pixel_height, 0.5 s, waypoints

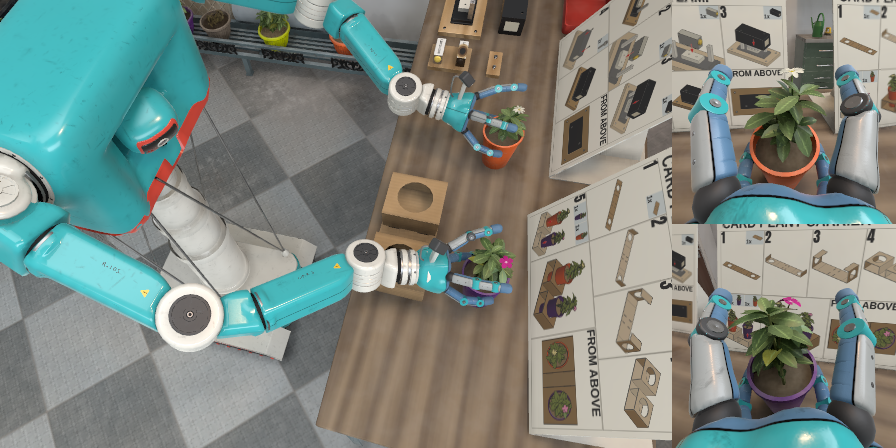R 198 759 302, 99 11 -3, -9 70 -71, 115, tips 0 -73 123, 73 0 123, 0 55 125, -61 0 125. L 279 760 612, 94 11 -34, -16 -70 -69, 116, tips 0 72 123, 73 0 123, 0 -57 125, -59 0 125. Base. Camera 883, -7 88 47, 100 8 0

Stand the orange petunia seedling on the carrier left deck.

R489269125500500500485t500500500i500500500m500491501r509500501 L506122126500500500485t500500500i500500500m500510501r511500501 B500500500
